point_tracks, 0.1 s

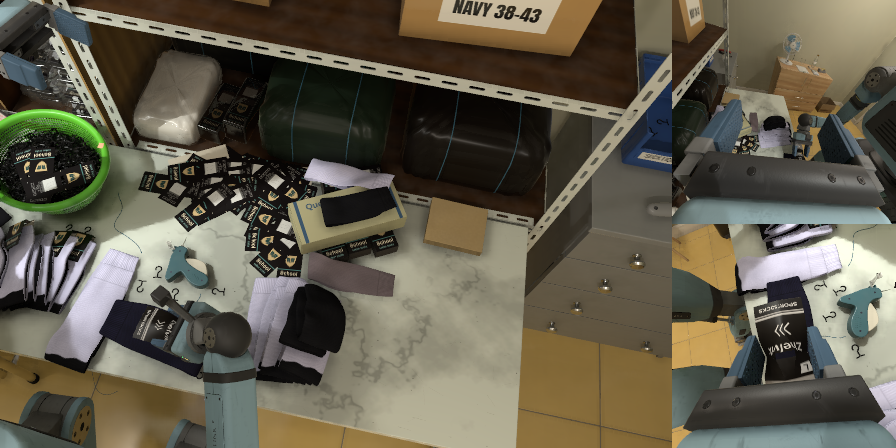R -302 193 1055, -73 7 68, 34 -83 44, 54. L -391 -241 814, 91 41 -8, -38 75 -54, 94. Camera 1170, 4 -45 -89
0: (208.1, 332.5, 0.973)
1: (160.8, 347.1, 1.039)
2: (179.5, 310.0, 1.071)
10: (-15.2, 20.0, 0.823)
11: (31.0, 76.9, 0.783)
12: (82.9, 29.0, 0.844)

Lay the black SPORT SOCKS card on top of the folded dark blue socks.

0: (201.9, 332.0, 0.991)
1: (155.8, 346.3, 1.057)
2: (174.3, 310.0, 1.089)
10: (-15.1, 20.0, 0.824)
11: (31.1, 76.9, 0.783)
12: (82.9, 29.0, 0.844)
